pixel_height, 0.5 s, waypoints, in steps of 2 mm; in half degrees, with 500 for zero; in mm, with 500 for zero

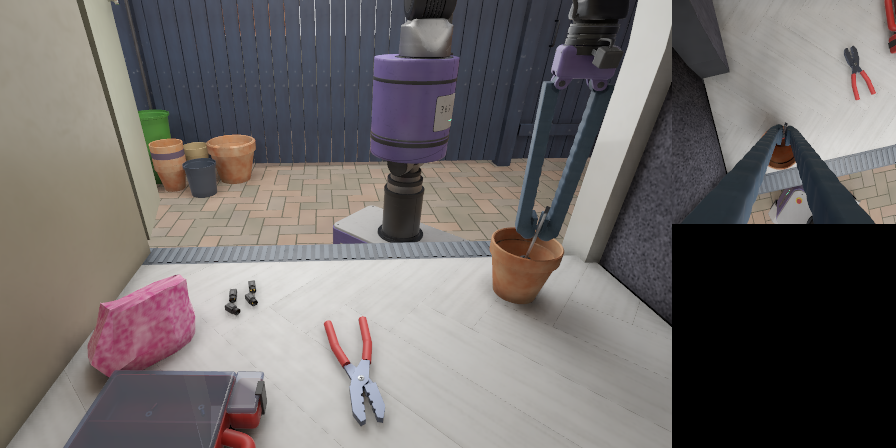R 382 337 622, 0 100 0, -95 0 31, 5. Camera 1043, 0 47 88, 100 0 0

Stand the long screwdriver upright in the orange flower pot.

R536224353500500500543
